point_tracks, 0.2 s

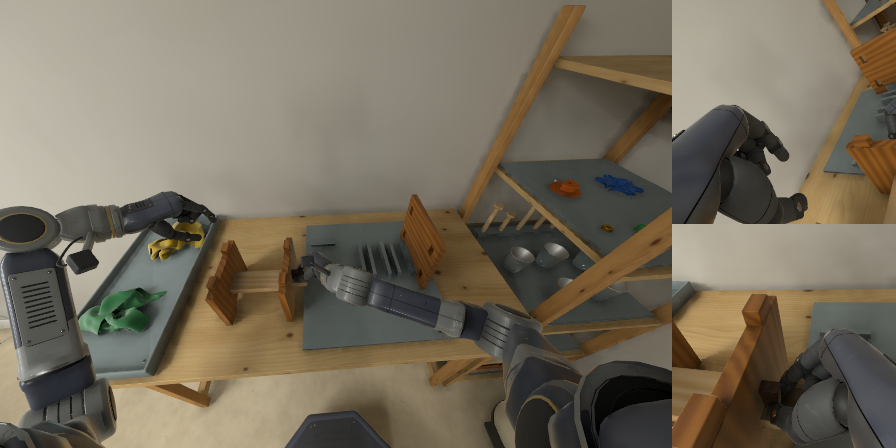R -108 147 644, -68 51 52, 4 -69 72, 0, tips 16 37 124, 16 57 125, 7 45 63, -10 43 56, -22 41 51. L -302 8 510, 36 38 85, -62 78 -8, 22, tips 15 -21 125, 15 -72 125, 6 -43 74, -10 -40 66, -21 -40 59. Base. Camera 1495, 0 -72 -69
0: (325.0, 255.9, 0.581)
1: (297.0, 277.0, 0.637)
2: (298.1, 271.1, 0.651)
3: (0.016, 0.037, 0.124)
4: (0.016, 0.057, 0.125)
5: (0.007, 0.045, 0.063)
6: (-0.010, 0.043, 0.056)
7: (-0.022, 0.041, 0.051)
10: (145.1, 202.5, 0.408)
11: (196.2, 233.7, 0.508)
12: (208.4, 219.4, 0.512)
13: (0.015, -0.021, 0.125)
14: (0.015, -0.072, 0.125)
15: (0.006, -0.043, 0.074)
16: (-0.010, -0.040, 0.066)
17: (-0.021, -0.040, 0.059)
base: (0.000, 0.000, 0.000)

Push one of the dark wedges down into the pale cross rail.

0: (324.7, 256.7, 0.584)
1: (297.0, 277.7, 0.640)
2: (298.1, 271.8, 0.654)
3: (0.016, 0.049, 0.120)
4: (0.018, 0.045, 0.120)
6: (-0.010, 0.043, 0.055)
7: (-0.021, 0.041, 0.051)
10: (145.1, 202.4, 0.408)
11: (196.2, 233.6, 0.508)
12: (208.4, 219.3, 0.512)
13: (0.015, -0.021, 0.124)
14: (0.015, -0.071, 0.125)
17: (-0.021, -0.040, 0.058)
